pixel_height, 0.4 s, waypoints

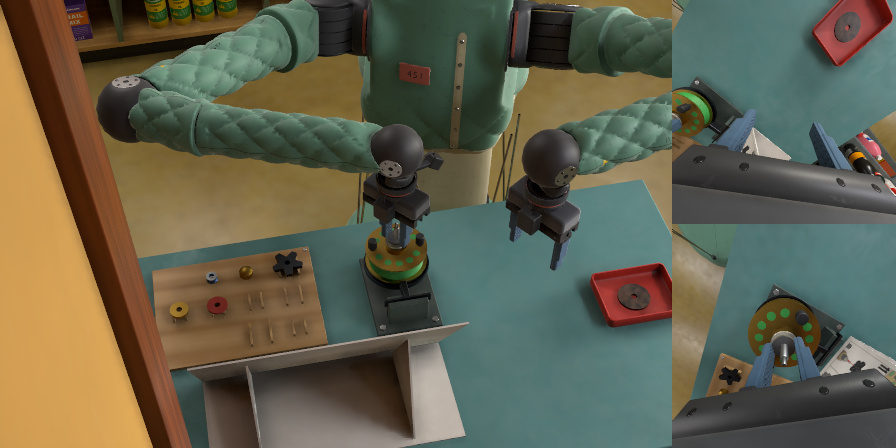R 55 1387 1190, 0 100 0, 77 0 -63, 29. L 282 1311 1089, 0 100 0, 68 0 -73, 75. Camera 1514, -3 75 66, 100 4 0

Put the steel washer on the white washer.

R395234125500500500495 L535247203
